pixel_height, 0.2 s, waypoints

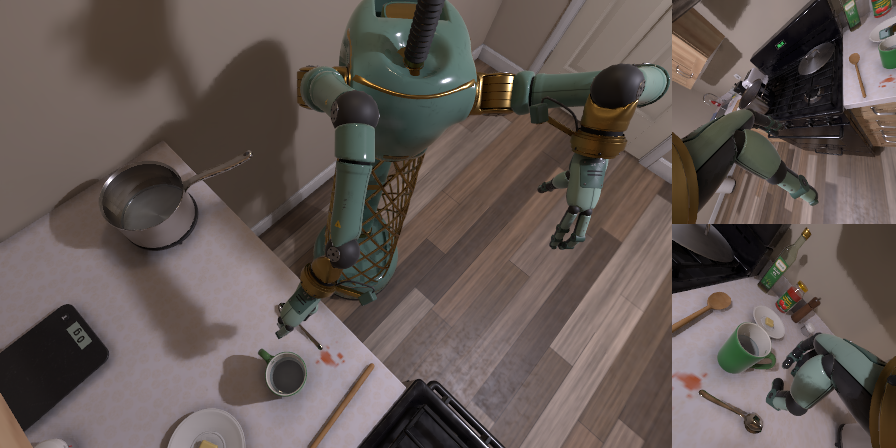R -39 731 146, -6 100 -5, -76 -8 -64, 9, tips 15 24 91, 15 55 92, 5 37 62. L 368 522 278, 0 100 0, 0 0 100, 81, tips 13 10 103, 18 -89 104, 3 -89 105. Camera 875, 4 90 44, 100 -5 0

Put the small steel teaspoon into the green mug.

R312323115504505493499t500500500i500499500m500500501 L549214354
